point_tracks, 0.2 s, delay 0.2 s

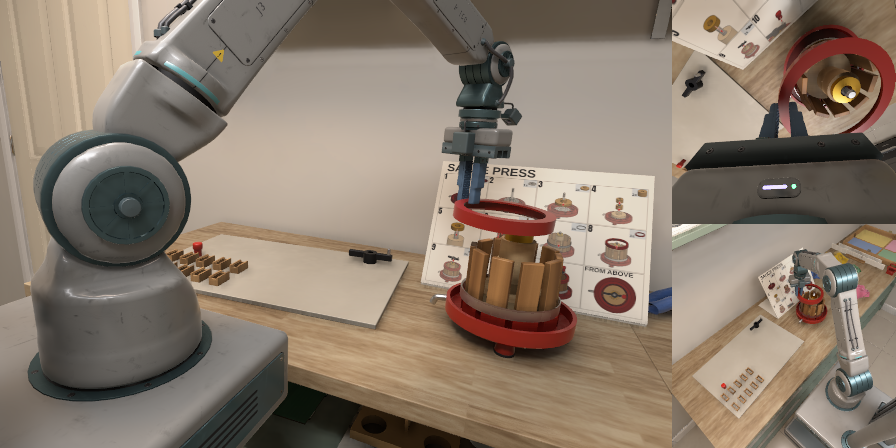R 243 -51 728, -5 97 25, 57 23 -79, 14. Base. Camera 344, 4 -97 -24
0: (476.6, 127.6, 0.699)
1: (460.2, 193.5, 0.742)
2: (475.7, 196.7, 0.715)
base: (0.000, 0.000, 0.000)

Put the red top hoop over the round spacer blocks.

0: (492.0, 151.3, 0.691)
1: (478.8, 217.4, 0.728)
2: (488.1, 219.8, 0.711)
